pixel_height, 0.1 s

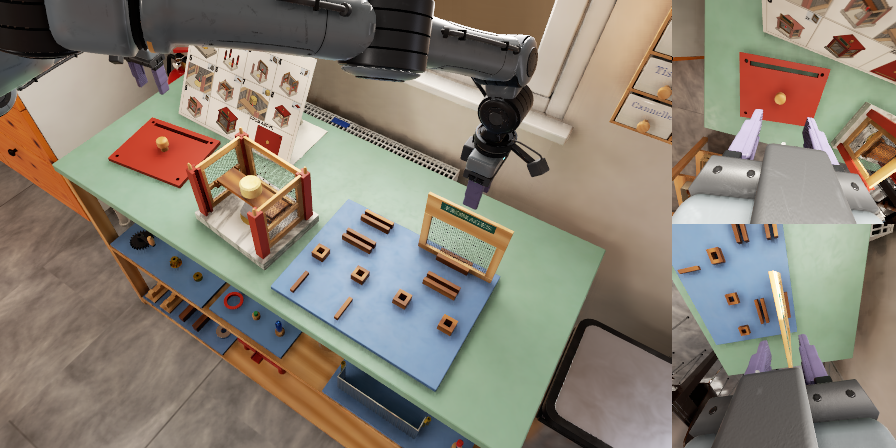R 271 715 639, 0 100 0, 56 0 83, 41. L -468 764 1056, 0 100 0, 90 0 -44, 59. Base. Camera 978, 0 79 62, 100 0 0

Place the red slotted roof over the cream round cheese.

R476192263 L151098179500499500499 B500500500
